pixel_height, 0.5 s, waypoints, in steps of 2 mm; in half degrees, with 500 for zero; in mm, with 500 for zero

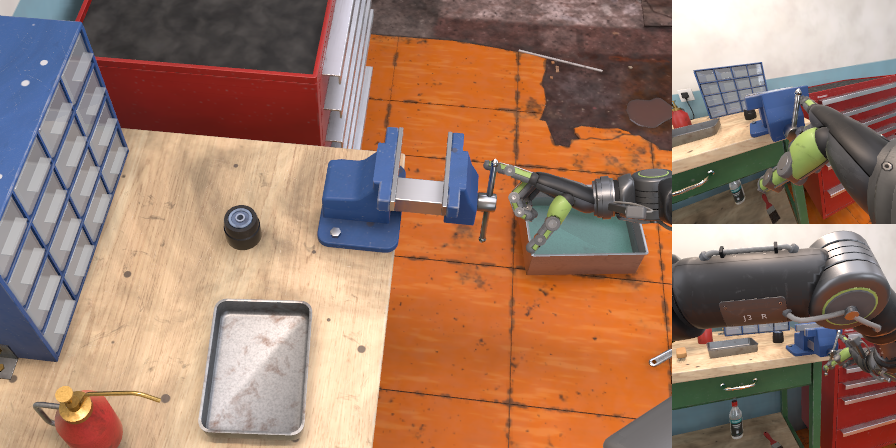R 244 1105 734, -75 49 -44, -62 -30 72, 74, tips 16 -2 113, 33 136 80, 5 40 86, -12 37 83, -23 36 77. Camera 2057, -2 83 55, 100 3 0

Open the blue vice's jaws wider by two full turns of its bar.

R507272463502498501497t500500500i491493509r500500499l501500501
